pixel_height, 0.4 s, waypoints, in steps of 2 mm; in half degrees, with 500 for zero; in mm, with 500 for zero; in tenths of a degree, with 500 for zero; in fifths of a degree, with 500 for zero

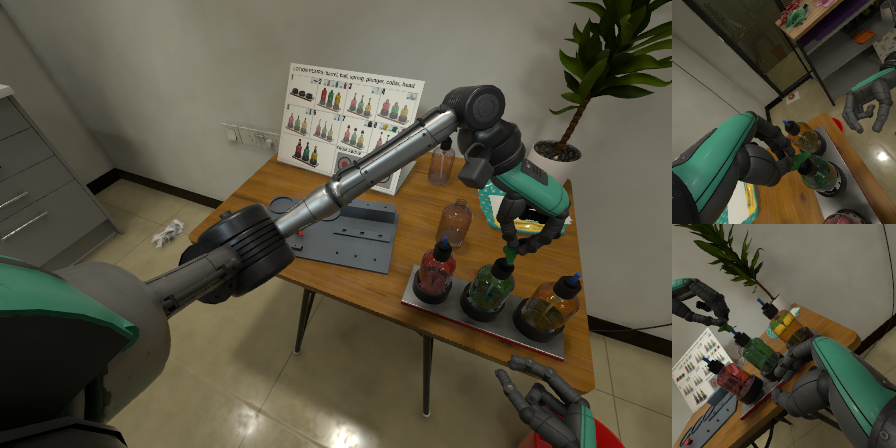R 238 485 158, -51 14 85, 86 0 51, 15, tips 15 32 124, 23 62 125, 6 62 125, -10 40 66, -21 39 60. L 257 354 298, 5 100 -2, -92 6 39, 0, tips 15 -43 123, 23 -55 125, 7 -56 125, -10 -40 66, -21 -39 60. Base. Head 27 39. Camera 1303, -4 71 71, 100 5 0

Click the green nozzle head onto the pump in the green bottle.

R511370409500500500501t500500500i500500500m500500500r500500500l501500500 L515243472500500500505t501507503i500499500m500500501r500500500l500500501 B500500500
